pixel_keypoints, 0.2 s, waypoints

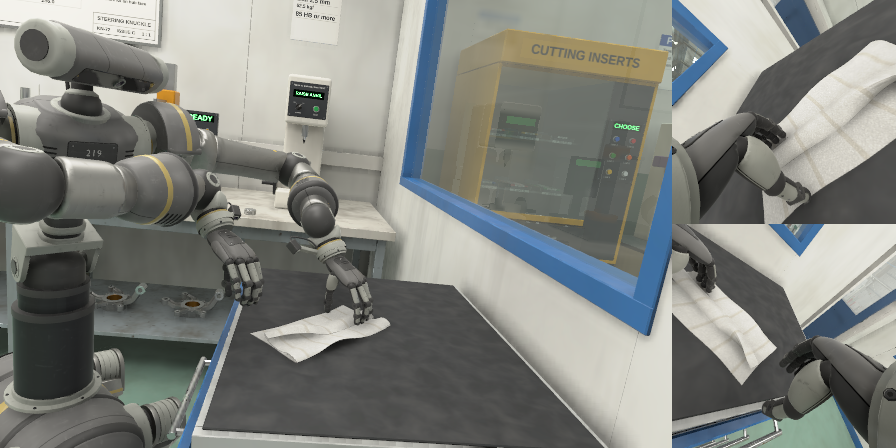R -167 123 828, -5 99 15, 81 13 -58, 48, tips 13 9 105, 18 70 105, 3 70 105, -10 70 102, -23 72 92. L 14 183 970, -7 99 15, -75 -15 64, 70, tips 12 2 105, 18 -80 105, 3 -81 105, -11 -81 102, -23 -82 89. Camera 383, 12 -97 -20

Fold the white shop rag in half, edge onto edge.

R406502500390596502419610498t500500500i500501500m500500500r500500500l500500500 L509547503490624501520641505t500498500i500502500m500502500r500501500l500503501
